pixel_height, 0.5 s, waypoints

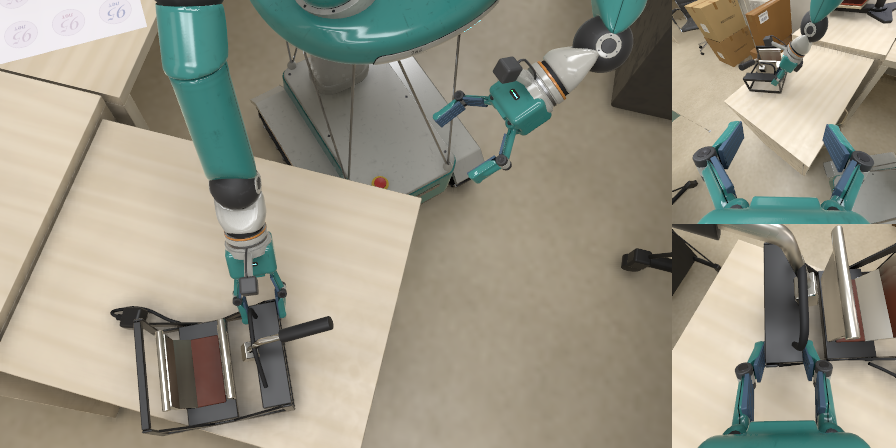R -116 1000 228, 11 80 -60, -98 0 -18, 45. L 167 800 412, -77 50 -40, -37 17 91, 96. Camera 1079, 0 94 35, 100 0 0

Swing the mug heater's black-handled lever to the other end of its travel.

R261310082499500500519 L452149279499499500500
